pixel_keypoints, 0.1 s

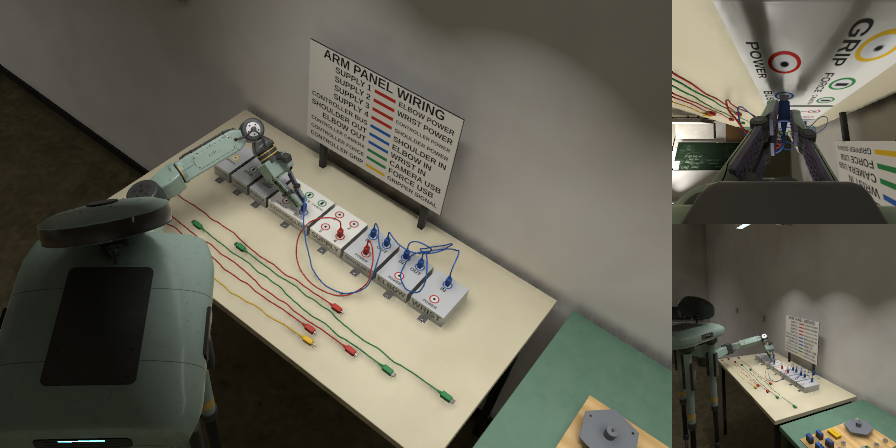R -112 -74 2069, 55 81 18, 64 -55 54, 15. Base. Camera 1586, 6 -67 -74

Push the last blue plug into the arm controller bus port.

R439416504460468506464463502 B500500500
